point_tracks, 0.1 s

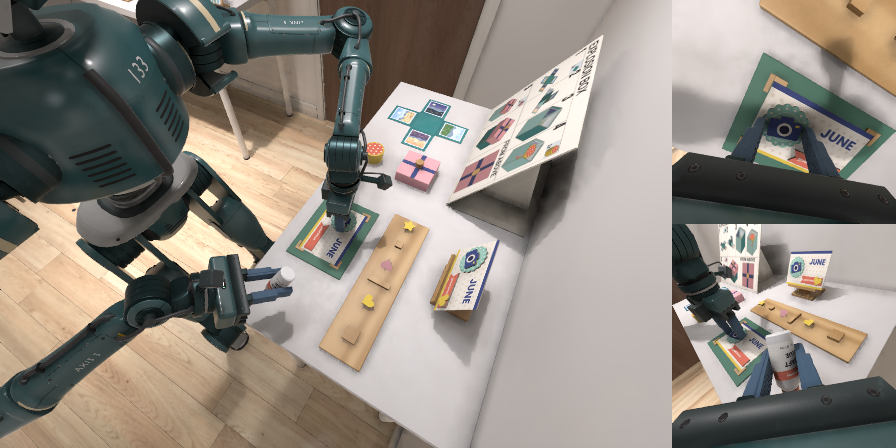R -99 107 563, 86 -4 51, 34 79 -51, 29. L 17 -16 738, 1 54 84, -25 82 -52, 50. Base. Camera 634, -2 -54 -84
0: (211.7, 291.2, 0.501)
1: (278.0, 269.7, 0.575)
2: (284.7, 293.3, 0.550)
10: (342.5, 184.3, 0.637)
11: (338.5, 228.5, 0.720)
12: (345.6, 205.0, 0.756)
base: (0.000, 0.000, 0.000)

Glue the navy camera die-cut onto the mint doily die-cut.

0: (211.6, 291.2, 0.501)
1: (278.1, 270.1, 0.575)
2: (284.6, 292.9, 0.550)
10: (342.5, 184.4, 0.637)
11: (338.4, 229.0, 0.719)
12: (345.7, 204.7, 0.756)
